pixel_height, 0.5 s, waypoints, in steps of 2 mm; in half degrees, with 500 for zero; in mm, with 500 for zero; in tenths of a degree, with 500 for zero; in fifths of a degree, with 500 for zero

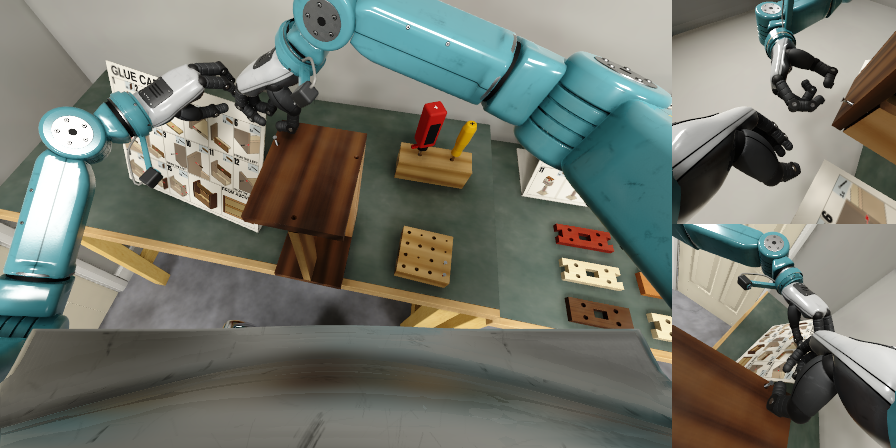R -105 357 371, 0 100 -1, -93 1 37, 9, tips 18 30 106, 18 64 108, 6 43 74. L -194 353 437, 42 65 63, -62 72 -32, 21, tips 15 -29 124, 21 -64 126, 4 -65 125. Base. Head 0 62. Camera 1478, 0 88 47, 100 0 0

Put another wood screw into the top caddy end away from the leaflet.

R388146566500500500499t500500500i500500500m500500500 L225098563500500500501t500501500i500500500m500500500 B500500500
